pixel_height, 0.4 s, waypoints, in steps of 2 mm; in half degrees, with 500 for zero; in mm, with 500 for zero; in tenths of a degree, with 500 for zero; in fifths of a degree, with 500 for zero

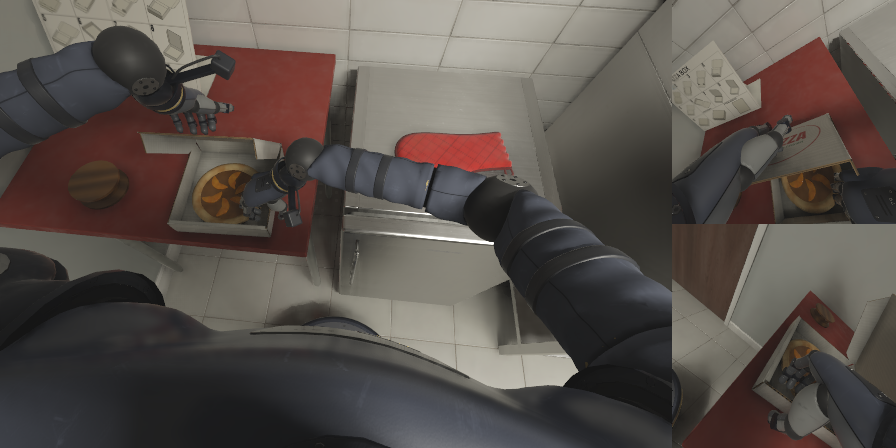R -154 623 300, 1 100 0, -100 1 3, 40, tips 15 19 125, 21 74 126, 4 74 125, -13 75 122, -28 76 110. L -242 467 378, 6 97 -25, 21 -26 -94, 0, tips 64 -95 80, 23 -80 105, 5 -84 111, -13 -78 105, -32 -69 91. Base. Head 11 66. Camera 1523, 0 91 41, 100 0 0

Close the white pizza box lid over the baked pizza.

R275205470501503501499t500499500i500500500m500499500r500500500l500500500 L211144527500502500500t501501500i500500500m500500500r499500501l500500500 B500500500
